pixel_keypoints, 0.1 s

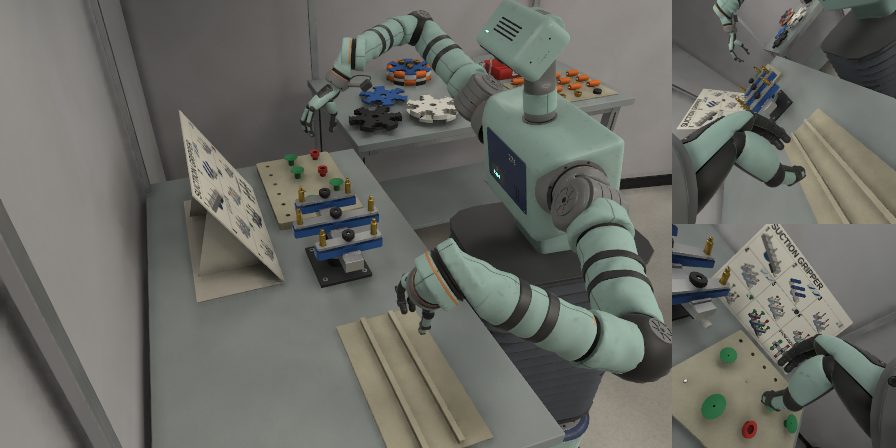R -37 -240 1316, 3 81 59, -93 24 -29, 40, tips 13 13 105, 18 65 105, 3 66 105. L 129 150 830, 3 81 58, 31 55 -78, 36, tips 13 -15 104, 18 -64 105, 3 -63 105. Base. Camera 750, -3 -81 -58

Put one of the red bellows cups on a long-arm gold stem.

R481288515495351517473360510t500500500i500500500m500500500 L584552500587657498570619502t500500500
